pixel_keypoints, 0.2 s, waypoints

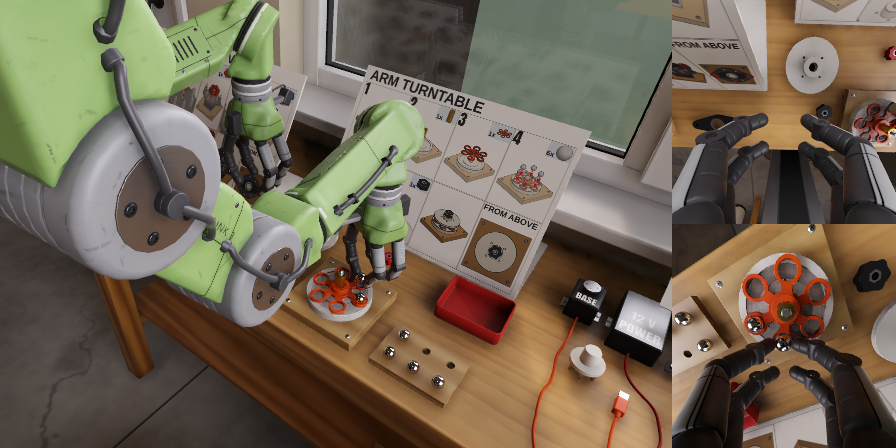R 58 77 807, -5 79 61, -48 -55 68, 16, tips 18 -16 146, 18 16 146, -18 13 146, -18 -13 146. L -135 -78 842, -5 79 62, 80 40 -44, 35, tips 19 26 147, 18 -26 147, -18 -26 147, -18 25 147. Base. Camera 1389, 4 -79 -62

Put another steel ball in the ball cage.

R541483502539579505529562500t500502500i500498499m500500500r500500500 L417334500434440498408421501t500500500i500500500m500500500r500500500
